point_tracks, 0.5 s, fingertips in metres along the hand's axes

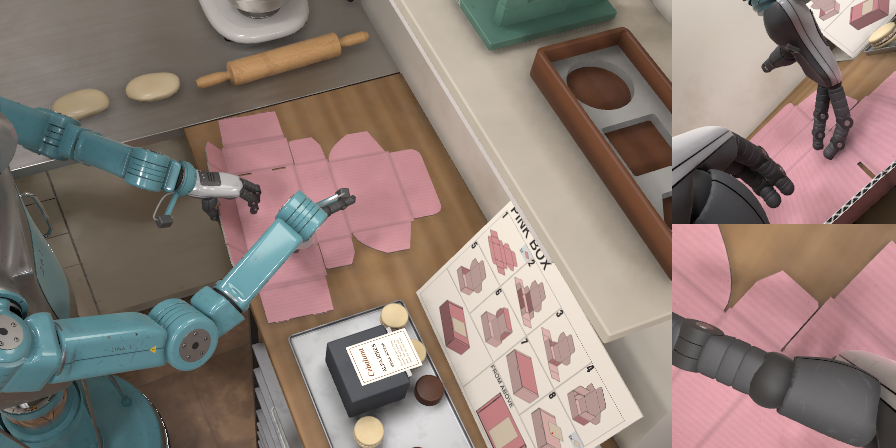R -81 -28 1665, -21 -52 83, 4 84 54, 84, tips 118 9 61, 21 103 125, 2 112 124. L -196 -23 1677, 20 49 85, -95 32 4, 50, tips 15 -14 124, 21 -79 125, 4 -79 125. Base. Camera 2353, 6 -55 -83
0: (304.4, 241.7, 1.566)
1: (291.5, 185.4, 1.637)
2: (294.9, 230.7, 1.693)
3 thumb: (0.118, 0.009, 0.061)
4 index: (0.021, 0.103, 0.125)
5 middle: (0.002, 0.112, 0.124)
10: (216.0, 178.6, 1.574)
11: (218.4, 216.8, 1.678)
12: (252.1, 205.4, 1.675)
13 thumb: (0.015, -0.014, 0.124)
14 index: (0.021, -0.079, 0.125)
15 middle: (0.004, -0.079, 0.125)
base: (0.000, 0.000, 0.000)

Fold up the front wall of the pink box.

0: (315.9, 241.3, 1.574)
1: (298.5, 185.8, 1.644)
2: (302.8, 230.8, 1.701)
4 index: (0.021, 0.106, 0.124)
5 middle: (0.002, 0.114, 0.124)
10: (216.2, 178.6, 1.575)
11: (218.4, 216.8, 1.678)
12: (252.3, 205.4, 1.676)
14 index: (0.020, -0.079, 0.126)
